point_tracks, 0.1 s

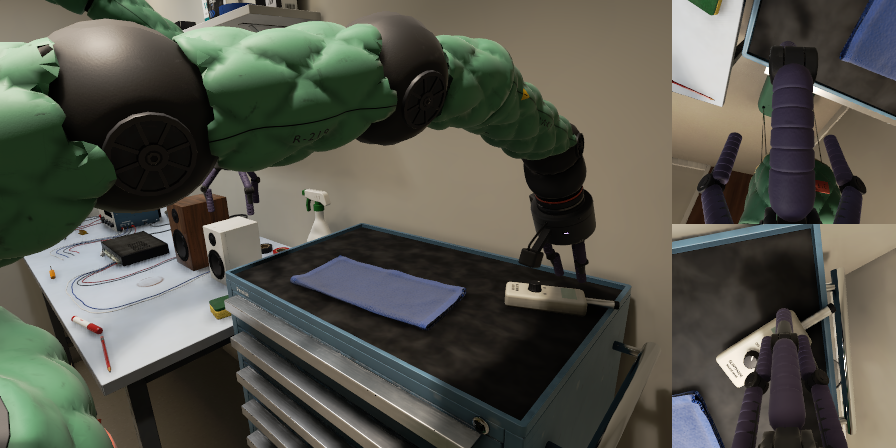R 399 74 687, 43 74 51, 85 -15 -50, 28. L -201 -30 849, 6 96 29, 99 -8 6, 102. Camera 1331, -7 -95 -29
0: (561.4, 213.4, 0.625)
1: (555.6, 268.3, 0.698)
2: (587.9, 265.7, 0.675)
10: (231.1, 150.8, 0.814)
11: (268.2, 206.3, 0.852)
12: (209.3, 211.0, 0.845)

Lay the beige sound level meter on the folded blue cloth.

0: (560.8, 218.2, 0.627)
1: (554.8, 272.4, 0.701)
2: (586.9, 269.9, 0.678)
10: (231.2, 150.8, 0.814)
11: (268.2, 206.3, 0.852)
12: (209.3, 210.9, 0.845)
